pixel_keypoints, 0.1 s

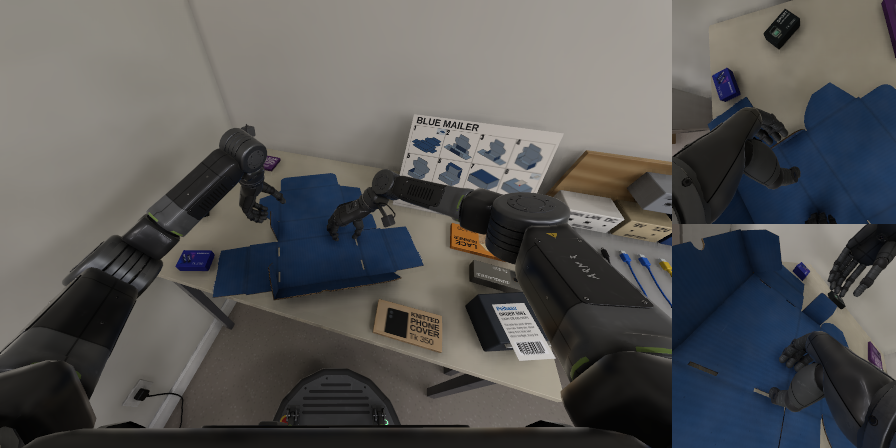R 30 39 746, -3 64 76, -100 3 -7, 41, tips 15 18 124, 21 75 125, 4 75 125, -13 75 122, -27 77 109. L -184 -55 682, 49 36 79, 85 -37 -37, 51, tips 15 -13 125, 21 -80 126, 4 -80 125, -12 -81 121, -27 -82 110. Base. Head 0 49. Camera 1411, 0 -65 -76

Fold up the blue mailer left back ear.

R511483511520519510498521510t495498500i500507501m500503500r500500500l499500500 L402440501445463501427478501t500500500i500500500m500500500r500500500l500499500 B500500500 E500500
